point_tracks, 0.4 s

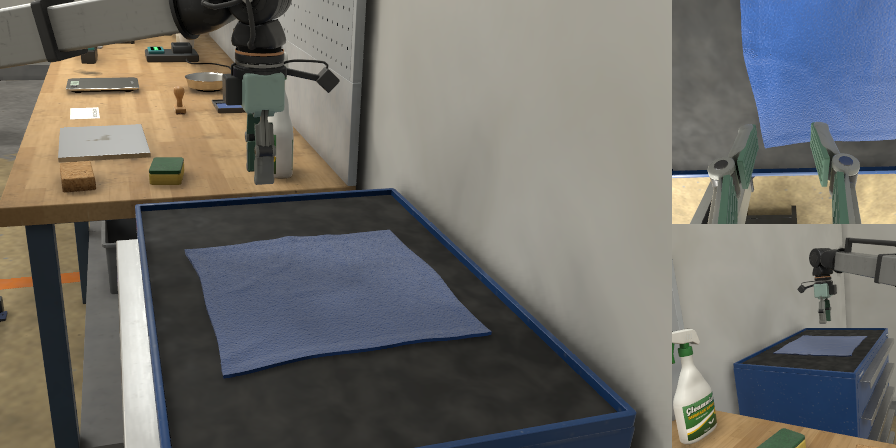R -104 -78 978, -4 92 39, 30 38 -88, 45. Camera 1403, 4 -92 -38
0: (258.8, 79.0, 0.932)
1: (254.2, 159.3, 1.006)
2: (263.8, 173.9, 0.950)

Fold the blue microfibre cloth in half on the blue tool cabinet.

0: (244.9, 96.1, 0.832)
1: (240.8, 183.8, 0.907)
2: (251.1, 201.7, 0.851)
